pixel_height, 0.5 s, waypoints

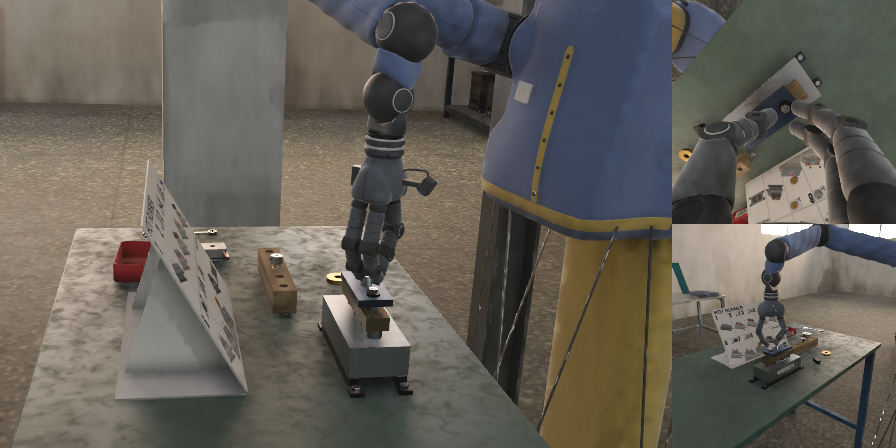R 84 426 1211, -1 100 0, -51 -1 -86, 17, tips 0 -20 177, 15 19 178, -15 18 178. Base. Camera 604, 2 29 96, 100 -5 0

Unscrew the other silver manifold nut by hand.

R373277158499500499498t500503500i500498500m500498500
